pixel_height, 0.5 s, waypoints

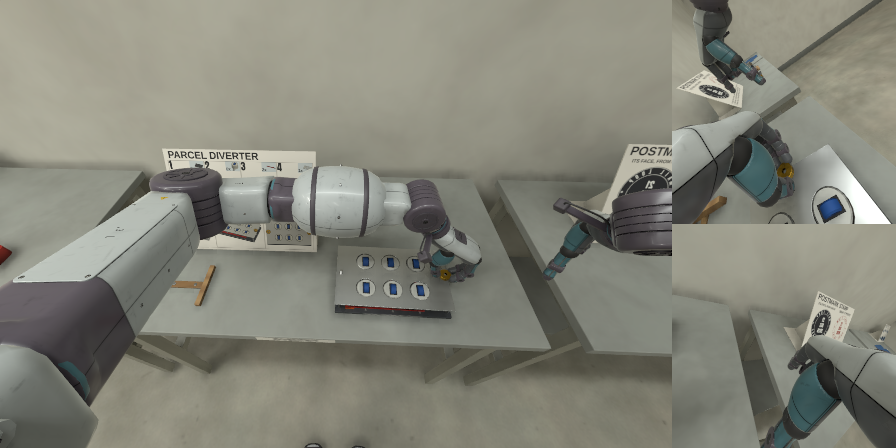R 524 494 324, 1 100 0, 73 0 68, 85, tips 21 -14 152, 22 129 153, 8 54 93. L 288 590 328, 0 100 0, -100 0 6, 20, tips 21 -37 153, 33 -78 154, 9 -78 154. Base. Head 3 50. Camera 662, 0 77 64, 100 0 0

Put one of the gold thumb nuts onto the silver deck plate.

R561253167t500500500i500500500m500500500 L445272072500500500506t500503500i500496500m500496500 B500500500
